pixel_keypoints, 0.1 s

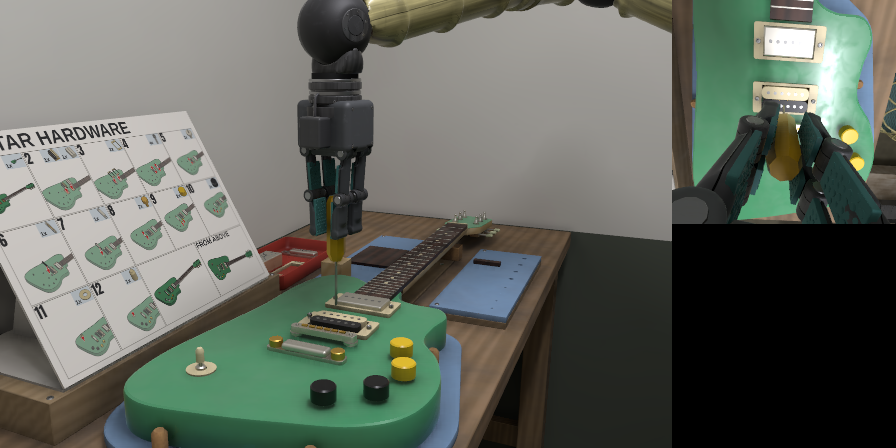R 0 -5 812, 1 97 23, 78 14 -60, 20. Base. Camera 379, 0 -97 -24

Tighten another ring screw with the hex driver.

R495348503488491491504492515 B500500500
